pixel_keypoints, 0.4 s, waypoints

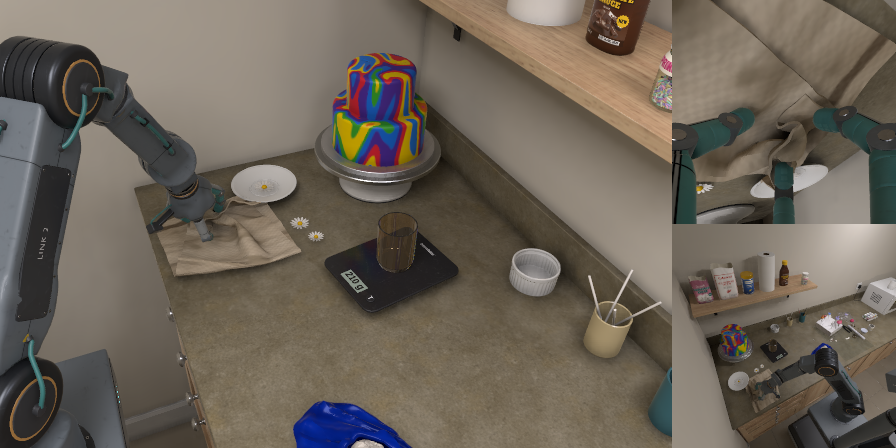R -272 -8 1293, 6 41 91, -33 -85 41, 57, tips 0 -36 147, 31 18 146, -33 19 149. Camera 844, 1 -78 -62

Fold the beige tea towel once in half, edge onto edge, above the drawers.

R346444509369512503365469506i500500500m503497498
